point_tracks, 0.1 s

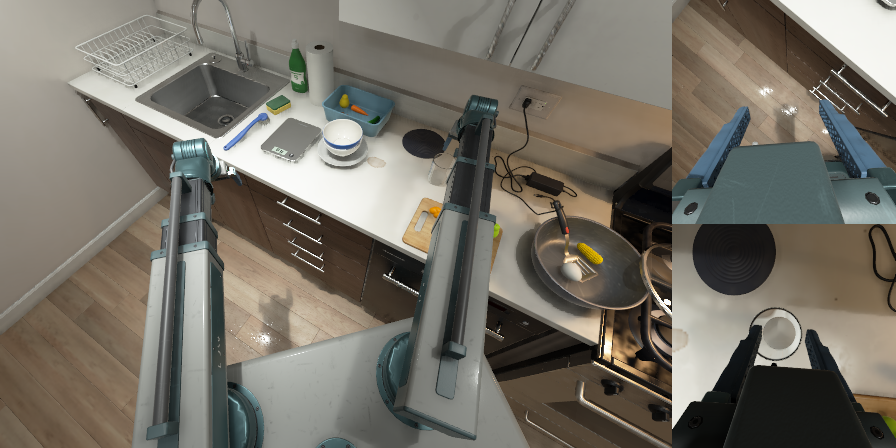R 389 -241 958, 13 17 98, 87 45 -20, 50. L -336 -117 874, -10 15 98, 97 -20 13, 80. Camera 812, 0 -55 -83
0: (464.5, 132.2, 0.841)
1: (443.5, 145.4, 0.965)
2: (463.7, 153.9, 0.951)
10: (209.9, 171.1, 0.756)
11: (239.6, 181.0, 0.880)
12: (205.6, 187.2, 0.867)

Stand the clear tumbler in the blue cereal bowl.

0: (471.2, 134.4, 0.835)
1: (449.9, 147.9, 0.959)
2: (470.6, 155.9, 0.944)
10: (209.9, 171.1, 0.755)
11: (239.6, 181.0, 0.880)
12: (205.5, 187.2, 0.867)
